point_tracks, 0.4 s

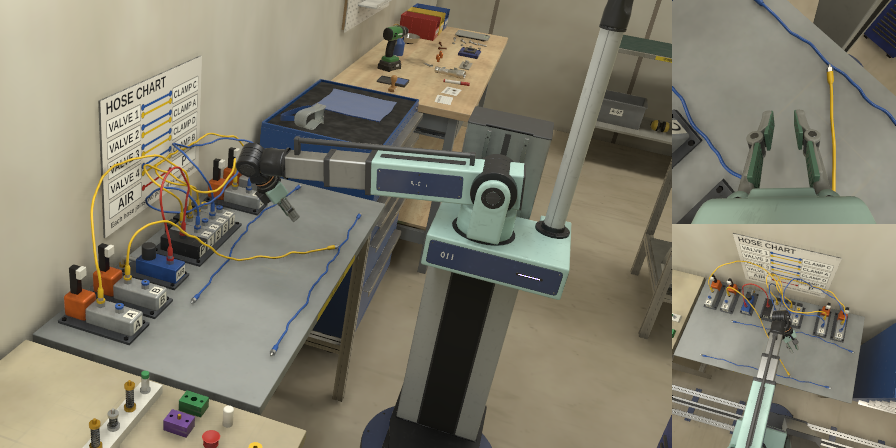R -131 -32 2042, 42 61 67, 50 45 -74, 26. Base. Camera 1020, 12 -88 -46
0: (269.8, 185.1, 1.962)
1: (286.3, 208.6, 2.058)
2: (293.5, 215.6, 2.025)
base: (0.000, 0.000, 0.000)

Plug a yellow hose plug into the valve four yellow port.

0: (269.2, 189.8, 1.967)
1: (286.0, 212.5, 2.065)
2: (293.2, 219.6, 2.031)
